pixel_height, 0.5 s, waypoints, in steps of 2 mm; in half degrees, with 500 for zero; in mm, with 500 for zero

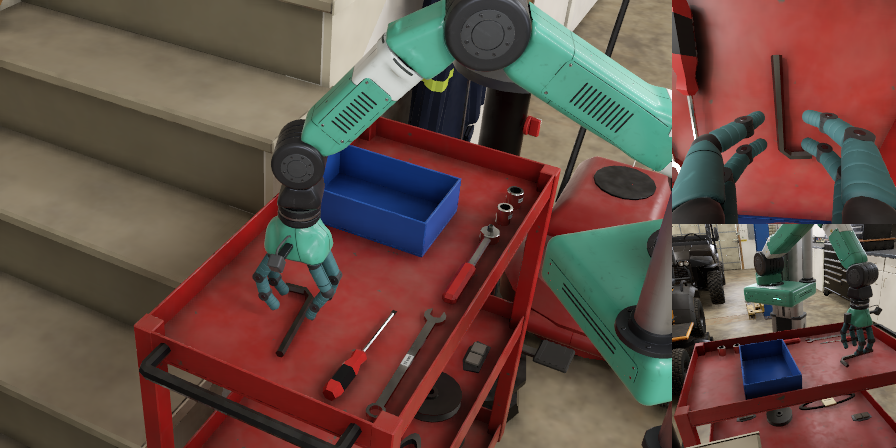R -19 894 1060, 0 100 0, -94 0 33, 41, tips 18 -29 147, 18 29 147, -18 29 147, -18 -29 147. Camera 1713, 3 58 81, 100 -4 0

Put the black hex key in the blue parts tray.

R299301406500499500501t500500500i500501500m500501500
